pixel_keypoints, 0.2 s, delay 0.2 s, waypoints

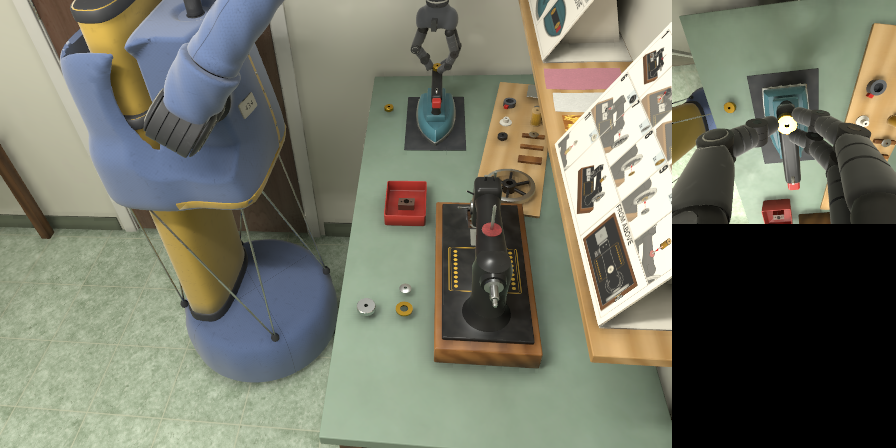R 282 -452 1657, 10 71 70, 95 14 -27, 14, tips 0 -18 175, 15 19 177, -15 17 176. Base. Camera 1801, -9 -71 -70

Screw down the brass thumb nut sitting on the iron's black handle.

R599200500595258501602261500t500524489i500479492m500484494
